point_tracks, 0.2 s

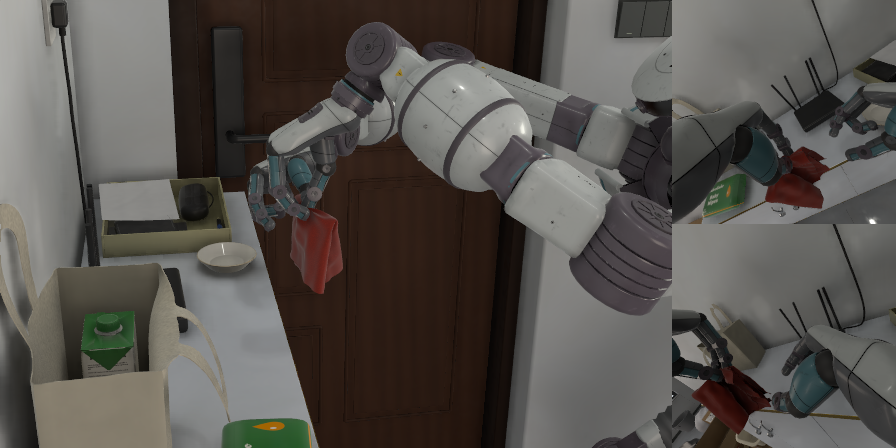R -83 -6 1542, 16 76 -63, -98 6 -18, 19, tips 22 30 153, 23 85 154, 8 54 93. L -54 -28 1414, -1 93 37, 98 -7 20, 0, tips 23 -48 151, 32 -65 154, 5 -57 152. Camera 1679, 1 -93 -37
0: (274.8, 165.8, 1.617)
1: (295.8, 218.3, 1.545)
2: (272.1, 219.8, 1.538)
3: (0.022, 0.030, 0.153)
4: (0.023, 0.085, 0.154)
5: (0.008, 0.054, 0.093)
10: (298.8, 126.6, 1.369)
11: (305.7, 203.7, 1.416)
12: (292.6, 204.6, 1.412)
13: (0.023, -0.048, 0.151)
14: (0.032, -0.065, 0.154)
15: (0.005, -0.057, 0.152)

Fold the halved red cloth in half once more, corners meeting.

0: (274.9, 166.0, 1.617)
1: (295.8, 218.4, 1.545)
2: (272.0, 219.8, 1.538)
10: (299.1, 127.3, 1.370)
11: (306.1, 204.3, 1.417)
12: (293.0, 205.3, 1.413)
13: (0.025, -0.074, 0.140)
14: (0.029, -0.047, 0.144)
15: (0.007, -0.050, 0.148)
